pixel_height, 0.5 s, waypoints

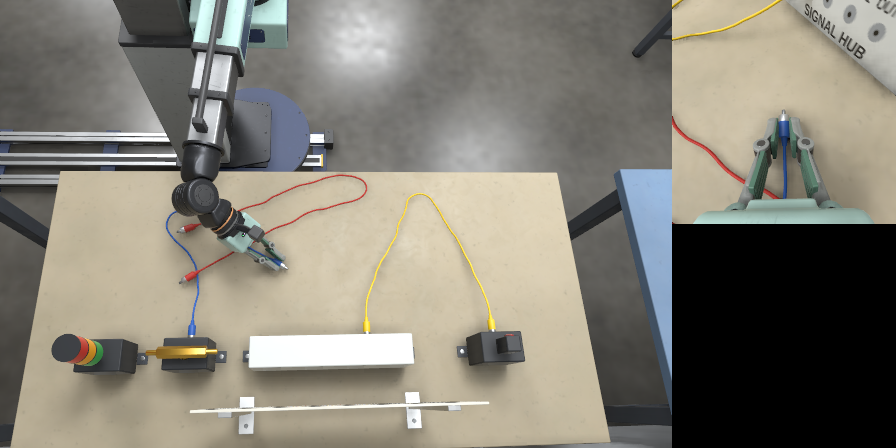R -69 1054 295, 66 66 -36, -48 0 -88, 13. Camera 1073, 6 94 34, 100 -6 0

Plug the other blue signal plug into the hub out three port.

R272279041500533500487
